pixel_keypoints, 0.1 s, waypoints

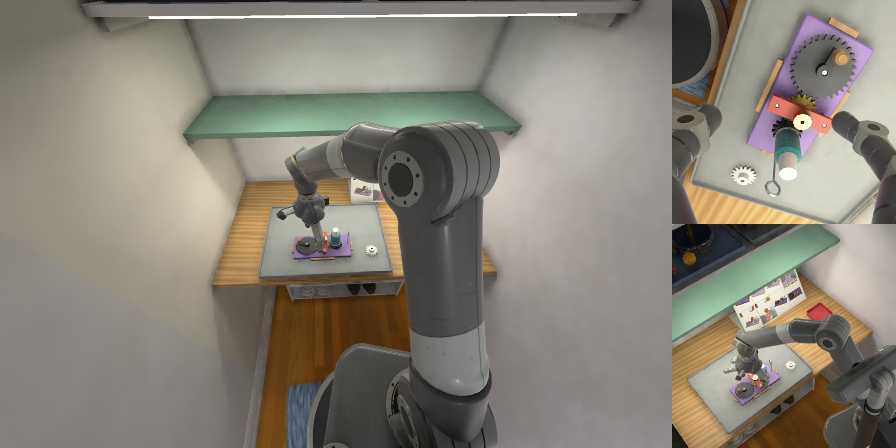R -83 33 798, 0 66 75, -43 -68 60, 94, tips 0 -66 176, 30 124 157, 0 52 178, -30 124 157. Base. Camera 786, 0 -66 -75

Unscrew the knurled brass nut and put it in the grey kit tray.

R482468537485517542482489526t500512500i500500500m500483483r500500500 B501500500
